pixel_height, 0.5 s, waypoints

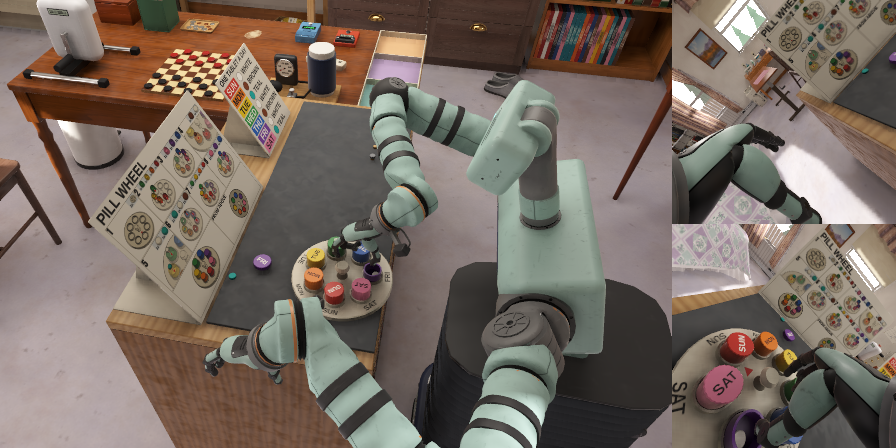R 47 814 695, -1 100 0, -97 -1 26, 42, tips 13 2 102, 13 77 103, 5 37 62. L -132 731 392, 0 100 1, 97 0 -23, 81, tips 13 11 103, 18 -87 105, 3 -89 105. Camera 881, 1 72 70, 100 -1 0

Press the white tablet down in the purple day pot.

R354259060500502500490t500510499i500490498m501500499 L245371150t500500500i500498500m500500500
